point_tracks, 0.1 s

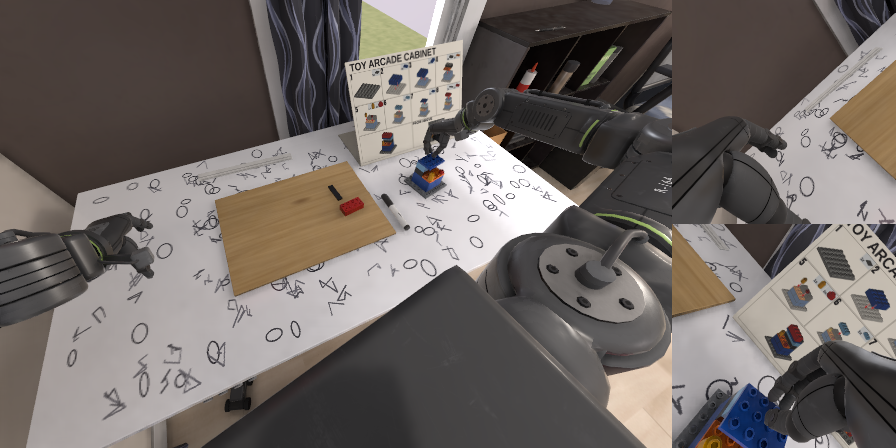R 275 -206 709, 0 58 81, -57 -67 48, 6, tips 13 30 104, 20 49 106, 5 49 106, -8 34 56, -18 33 50. L -335 43 436, -7 44 90, 39 84 -38, 81, tips 12 8 104, 20 -86 105, 5 -87 105, -9 -34 55, -18 -33 50. Base. Head -33 55. Camera 1285, 0 -58 -82
0: (446.1, 111.2, 0.611)
1: (434.4, 153.4, 0.703)
2: (427.6, 148.6, 0.715)
3: (0.013, 0.030, 0.104)
4: (0.020, 0.049, 0.106)
5: (0.005, 0.049, 0.106)
6: (-0.008, 0.034, 0.056)
7: (-0.018, 0.033, 0.050)
10: (88.0, 215.7, 0.328)
11: (147.3, 273.7, 0.417)
12: (141.7, 223.5, 0.455)
13: (0.012, 0.008, 0.104)
14: (0.020, -0.086, 0.105)
15: (0.005, -0.087, 0.105)
16: (-0.009, -0.034, 0.055)
17: (-0.018, -0.033, 0.050)
base: (0.000, 0.000, 0.000)
head: (-0.578, 0.953)

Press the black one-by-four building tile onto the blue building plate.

0: (444.2, 107.2, 0.600)
1: (435.8, 152.8, 0.686)
2: (422.6, 143.6, 0.710)
3: (0.013, 0.016, 0.104)
4: (0.020, 0.062, 0.106)
5: (0.005, 0.062, 0.106)
6: (-0.008, 0.034, 0.055)
10: (88.0, 216.0, 0.328)
11: (147.4, 273.8, 0.417)
12: (141.8, 223.6, 0.455)
13: (0.013, 0.008, 0.104)
14: (0.020, -0.085, 0.105)
